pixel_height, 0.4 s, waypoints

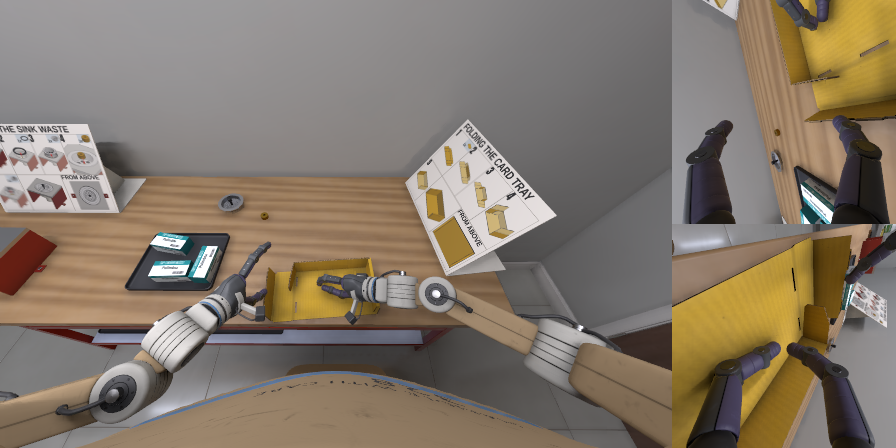R -35 623 271, -77 56 30, -52 -83 19, 6, tips 0 -12 146, 0 11 146. L -179 527 267, 30 54 78, -17 84 -52, 120, tips 0 67 148, 0 -70 147. Base. Head 0 52. Camera 649, 0 78 62, 100 0 0

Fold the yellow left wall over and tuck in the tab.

R323287015500500504508t500493501i500500500 L240280111479476462471t500489499i500519500 B500499501 E500499
